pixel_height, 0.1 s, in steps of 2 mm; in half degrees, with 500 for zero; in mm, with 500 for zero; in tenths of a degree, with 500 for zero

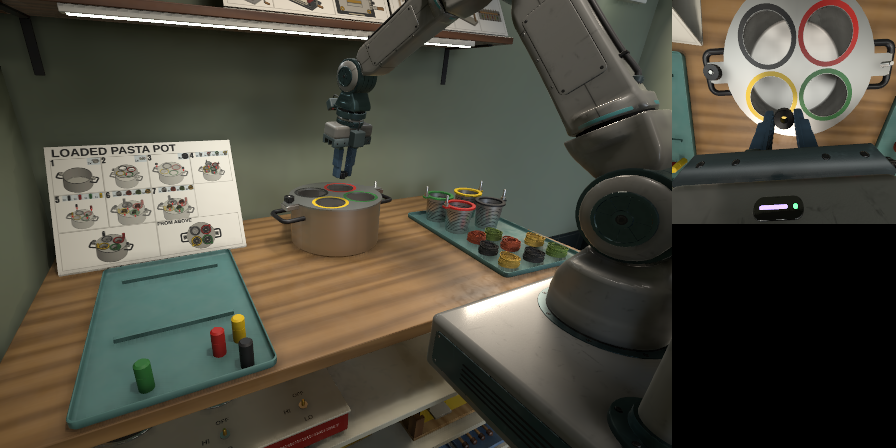R 21 213 867, -11 98 14, 81 1 59, 25. Base. Camera 1308, 1 38 93, 100 -2 0

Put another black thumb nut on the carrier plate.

R354165550501510500475 B500500500
